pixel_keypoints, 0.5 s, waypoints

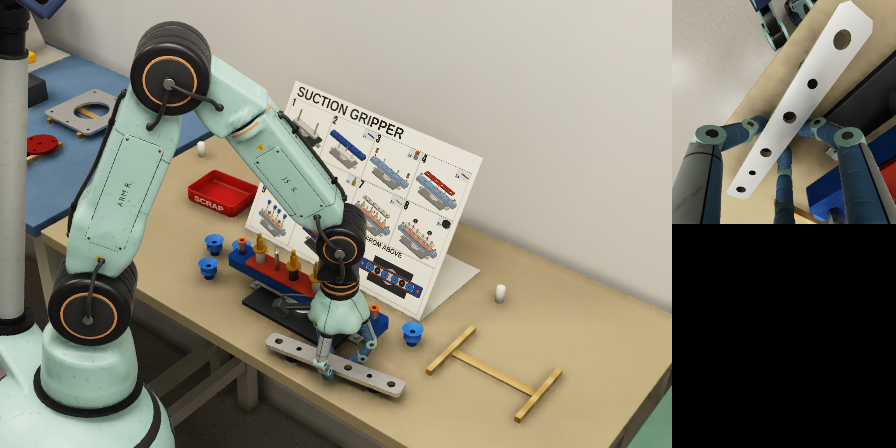R 1 221 1585, -3 81 58, 46 -50 73, 35, tips 0 -31 147, 19 13 145, -20 12 145. Base. Camera 1966, 2 -82 -58

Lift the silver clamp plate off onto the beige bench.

R502618501489724496510683505t500491500i512505501m489505501 B500500500
